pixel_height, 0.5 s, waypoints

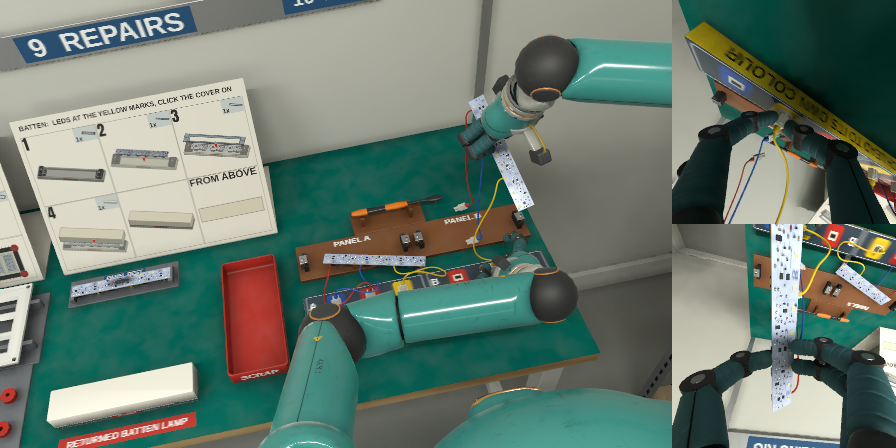R 173 651 693, -11 88 46, -91 10 -40, 16, tips 0 -19 129, 12 14 131, -12 15 131. L 175 872 617, -17 68 71, -77 36 -53, 24, tips 0 6 142, 12 -14 142, -12 -57 147. Base. Camera 910, -8 76 64, 99 10 0

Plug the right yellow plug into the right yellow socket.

R492139259500500500485t500504498i500499500m500495497 L488267032500500500485t500495498i500509497 B500500500
